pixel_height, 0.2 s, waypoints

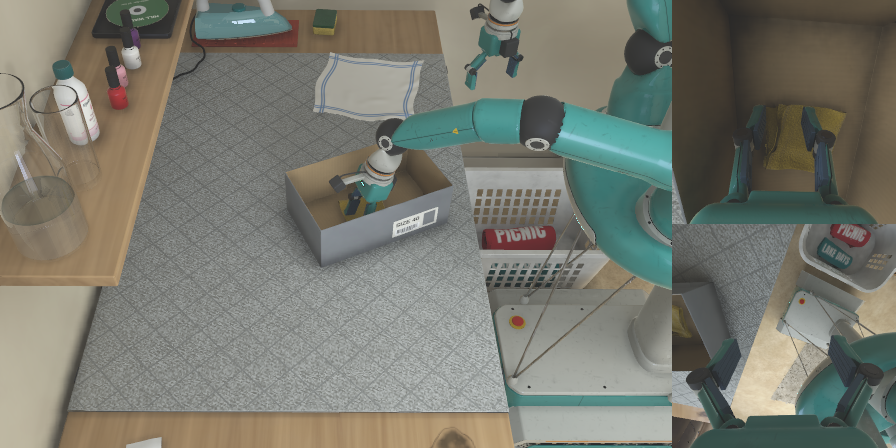R 347 923 1282, 0 100 0, 90 0 43, 96. L 50 1107 1038, -29 96 -4, -41 -9 91, 41. Camera 1151, 0 74 68, 100 -1 0

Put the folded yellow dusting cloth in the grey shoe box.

R490080229 L357217043500500498500
